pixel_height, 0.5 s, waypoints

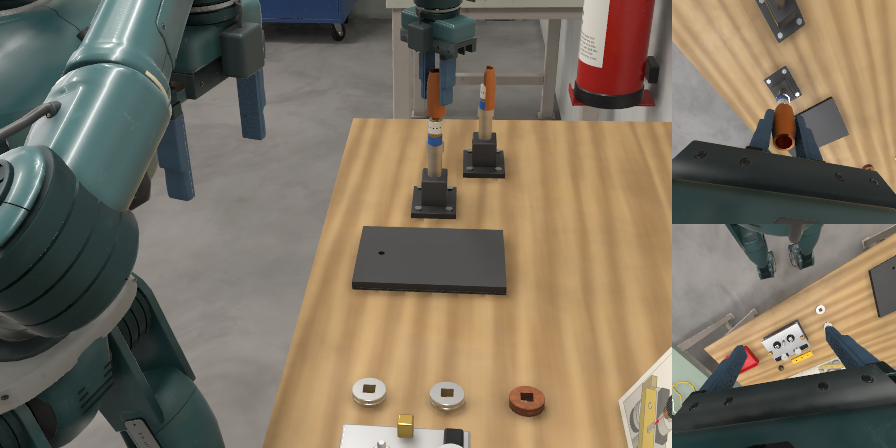R -115 322 673, 0 100 0, 41 0 91, 110. L 128 502 1224, 0 100 0, 62 0 -79, 28. Base. Camera 695, -2 51 86, 100 4 0

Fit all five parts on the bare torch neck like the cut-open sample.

R218152372 L435095188500500500472 B500500500
